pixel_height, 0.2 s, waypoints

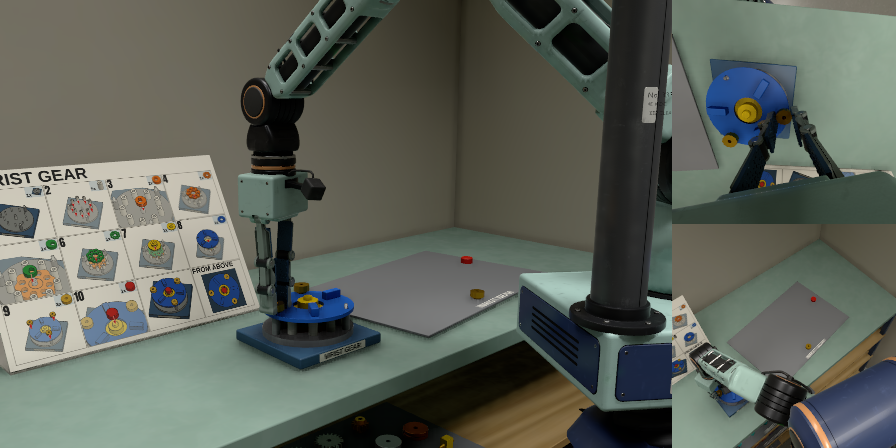R -88 298 963, 0 100 -1, -48 -1 -88, 25. Base. Camera 386, 0 19 98, 100 0 0

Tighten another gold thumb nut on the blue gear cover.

R274295088500497500496 B499500500
